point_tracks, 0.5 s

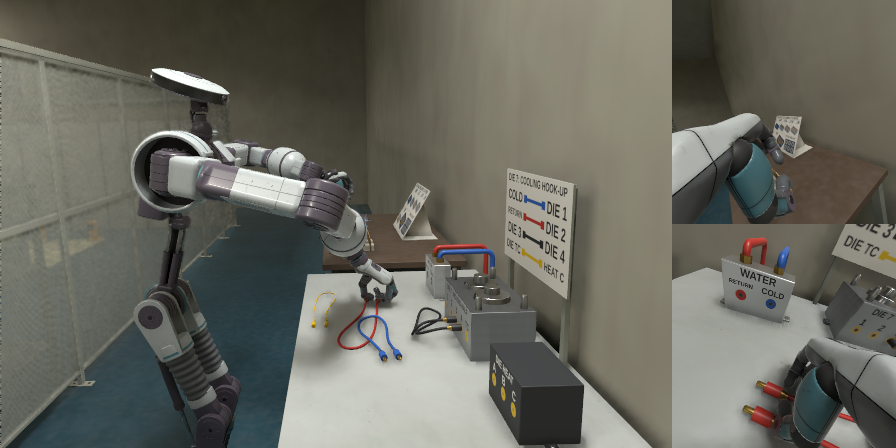R 145 272 1802, -5 91 41, 97 13 -19, 11, tips 24 36 133, 26 80 135, 9 55 93. L 65 -115 2226, 53 75 40, -29 60 -74, 9, tips 24 -37 133, 26 -79 135, 9 -54 93. Base. Camera 619, -3 -98 -19
0: (378.8, 270.5, 1.753)
1: (371.8, 299.6, 1.805)
2: (380.4, 301.0, 1.799)
3: (0.024, 0.036, 0.133)
4: (0.026, 0.080, 0.135)
5: (0.009, 0.055, 0.093)
10: (335.5, 174.8, 2.178)
11: (349.1, 198.3, 2.216)
12: (350.9, 194.6, 2.237)
13: (0.024, -0.037, 0.133)
14: (0.026, -0.079, 0.135)
15: (0.009, -0.054, 0.093)
base: (0.000, 0.000, 0.000)

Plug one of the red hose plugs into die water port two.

0: (378.7, 272.6, 1.756)
1: (371.7, 301.6, 1.808)
2: (380.3, 303.0, 1.802)
3: (0.024, 0.037, 0.133)
10: (335.4, 174.8, 2.179)
11: (349.1, 198.4, 2.216)
12: (350.9, 194.6, 2.237)
13: (0.024, -0.037, 0.134)
14: (0.025, -0.079, 0.135)
